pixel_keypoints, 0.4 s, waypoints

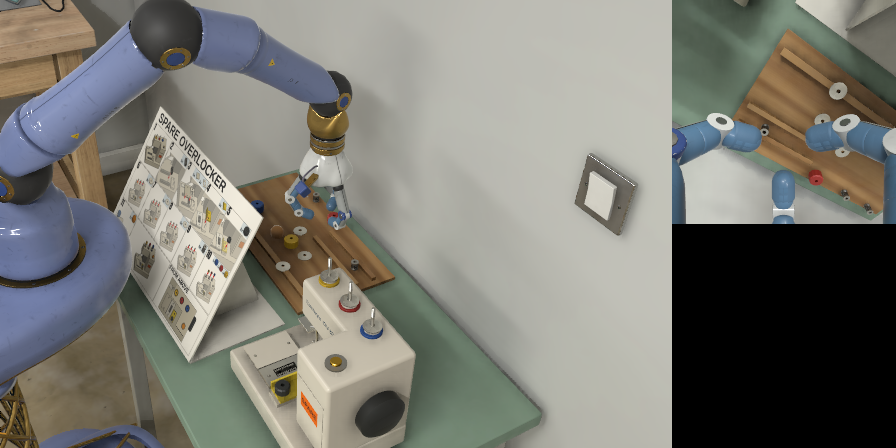R -21 -13 1431, -4 80 60, -56 -52 64, 37, tips 0 -27 133, 23 13 133, -23 13 133. Base. Camera 1037, 4 -79 -61

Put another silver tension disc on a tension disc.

R472403600475488597467466595t500500500i500500500m500500500
